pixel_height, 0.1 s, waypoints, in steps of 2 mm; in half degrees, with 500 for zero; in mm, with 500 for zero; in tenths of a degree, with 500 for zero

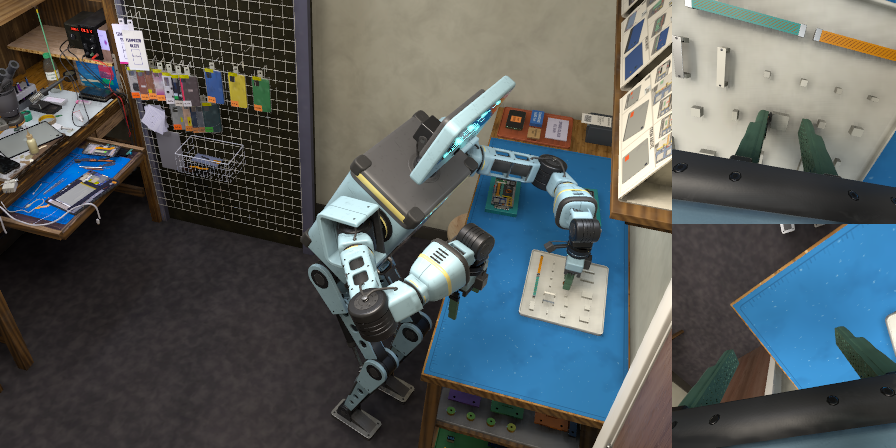R 338 1272 1188, 0 100 0, 61 0 79, 110. L 719 1457 1444, -1 100 0, 35 0 93, 35. Base. Camera 2329, 0 65 76, 100 0 0

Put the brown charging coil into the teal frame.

R464300529500500500500 L565283431500500500500 B500500500
